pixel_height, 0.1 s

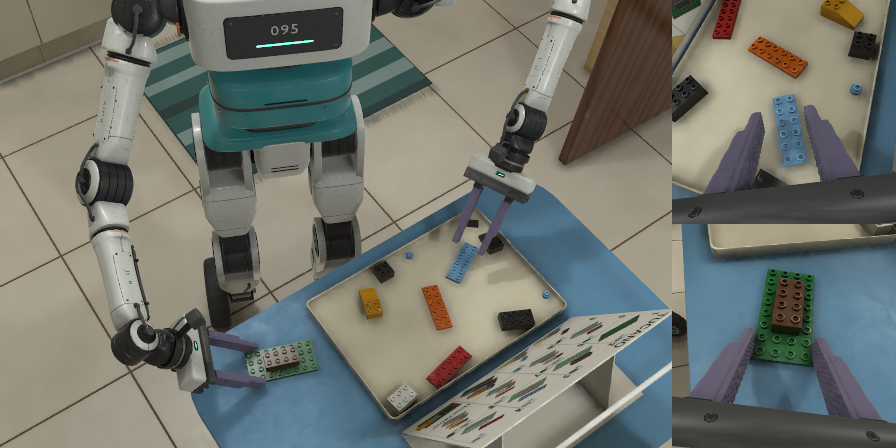R -114 1445 683, 71 68 18, 24 0 -97, 62. L 304 1395 929, -35 75 -57, -85 0 52, 44. Base. Camera 1462, 2 82 57, 100 -3 0

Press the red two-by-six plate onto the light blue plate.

R253364014500500500490 L466248057501498500500 B500500500
